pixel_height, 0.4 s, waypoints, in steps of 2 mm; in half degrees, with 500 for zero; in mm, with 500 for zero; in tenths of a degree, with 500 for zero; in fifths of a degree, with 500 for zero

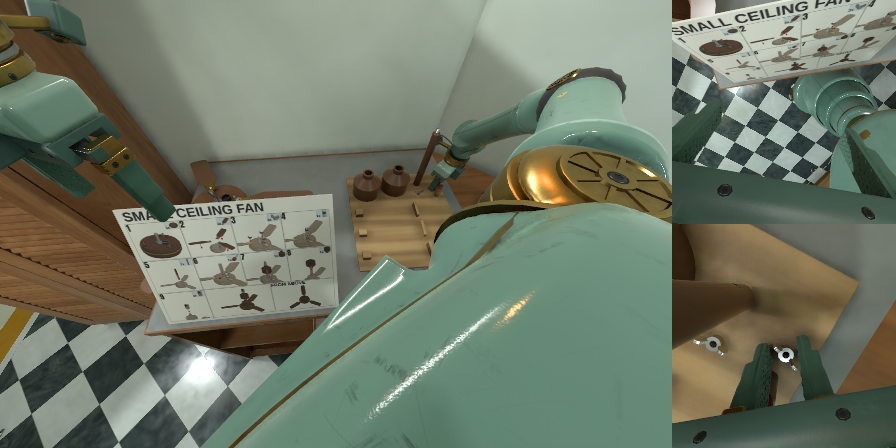R 353 573 580, -10 99 11, 73 0 68, 24. L -248 189 173, 0 100 0, 96 0 -29, 110. Base. Head -46 54. Camera 1397, 0 81 58, 100 0 0

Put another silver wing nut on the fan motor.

R434184413500500500476 L116196604 B500500500
